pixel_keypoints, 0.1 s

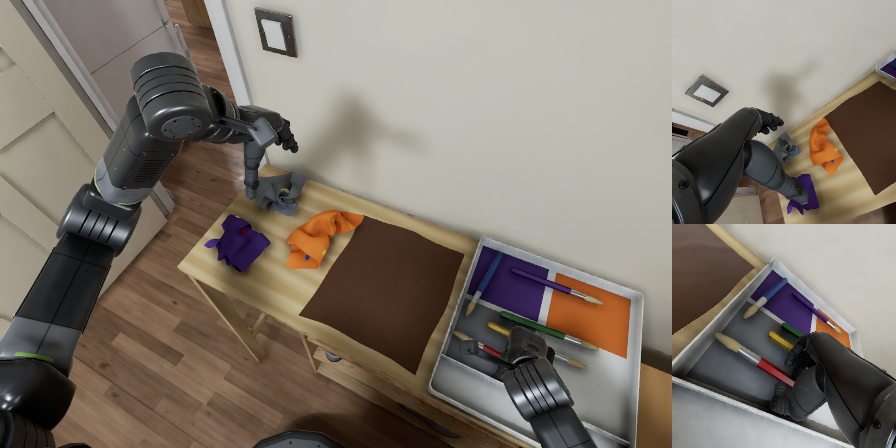R 339 270 736, 5 58 81, 53 -71 47, 14, tips 18 26 107, 17 67 108, 6 44 75, -10 40 66, -21 39 60. L -105 -92 602, 5 58 81, -47 73 -50, 96, tips 15 12 123, 21 -106 124, 4 -106 125, -13 -107 122, -28 -104 102. Base. Camera 1613, -5 -58 -81

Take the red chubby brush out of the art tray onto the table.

R689669502t500500500i500500500m500500500r499500500l500500500 L419323500 B500500500
